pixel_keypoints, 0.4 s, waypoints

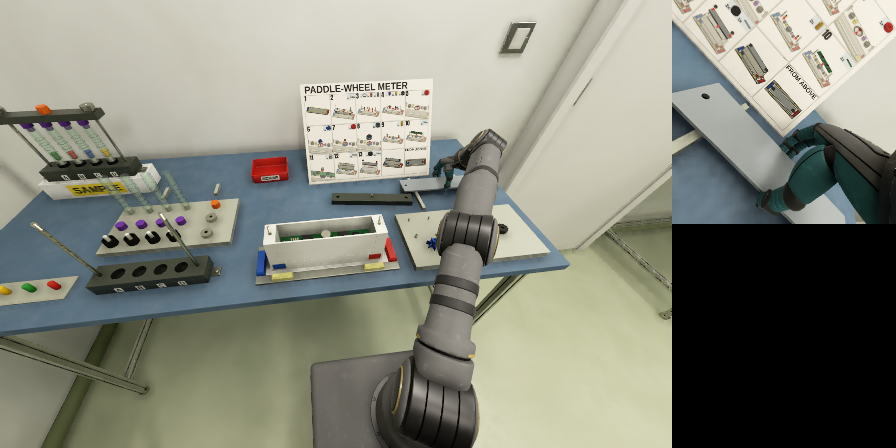R 345 -139 819, 0 68 73, -12 -73 68, 53, tips 12 6 105, 20 71 106, 5 71 106. Base. Head -7 47. Camera 530, 0 -68 -73

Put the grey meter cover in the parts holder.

R615389504607446510599430498t502521498i499489499m501489498 B500500500 E503500
